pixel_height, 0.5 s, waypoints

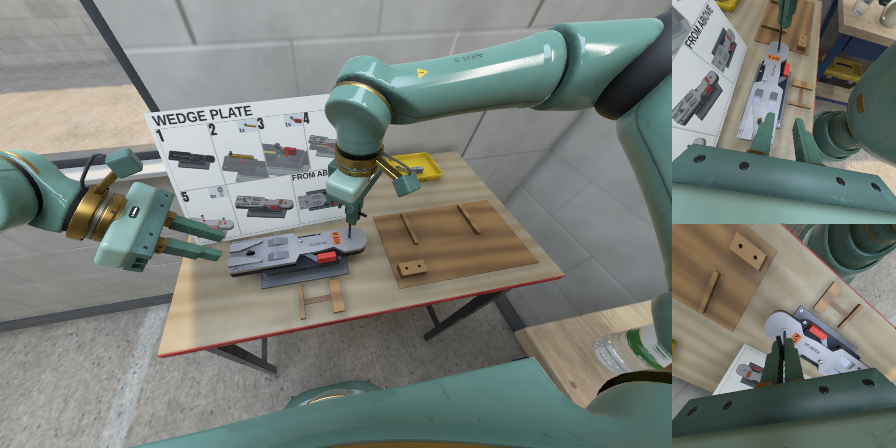R 34 330 278, 1 100 0, -52 1 -85, 4. L -199 307 198, 69 71 13, 19 0 -98, 26. Base. Head -10 52. Camera 480, 0 79 62, 100 0 0

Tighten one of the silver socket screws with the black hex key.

R350217145500595501496 L213243172 B500500500 E500499
